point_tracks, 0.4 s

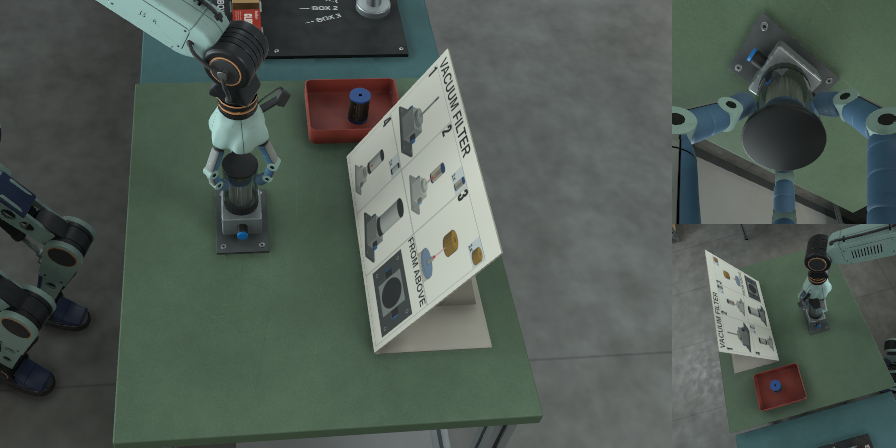R -157 -85 1409, -7 61 79, 23 78 -58, 52, tips 0 -34 146, 30 17 146, -29 17 146. Camera 1201, 6 -61 -79
0: (237.4, 119.6, 1.314)
1: (235.4, 154.7, 1.430)
2: (242.8, 187.6, 1.388)
3: (0.000, -0.034, 0.146)
4: (0.030, 0.017, 0.146)
5: (-0.029, 0.017, 0.146)

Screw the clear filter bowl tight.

0: (237.8, 119.7, 1.314)
1: (250.9, 161.4, 1.424)
2: (227.6, 181.4, 1.394)
3: (0.000, -0.012, 0.138)
4: (0.002, 0.002, 0.134)
5: (-0.002, 0.001, 0.134)
